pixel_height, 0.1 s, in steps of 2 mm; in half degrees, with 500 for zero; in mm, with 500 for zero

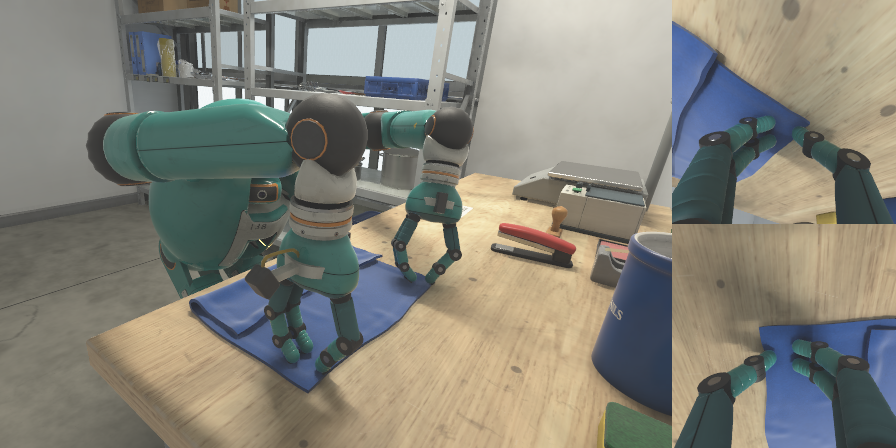R -8 273 334, -1 100 1, -80 -2 60, 17, tips 0 -17 145, 12 17 146, -12 16 146. L 158 272 542, -11 95 -28, 99 10 -5, 17, tips 0 17 145, 12 -18 146, -12 -16 146. Camera 1191, 2 34 94, 100 -7 0

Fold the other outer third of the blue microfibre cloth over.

R310355457500500500484t500520490i500484494m500484493 L419274458501501502483t500480491i500516494m500515494
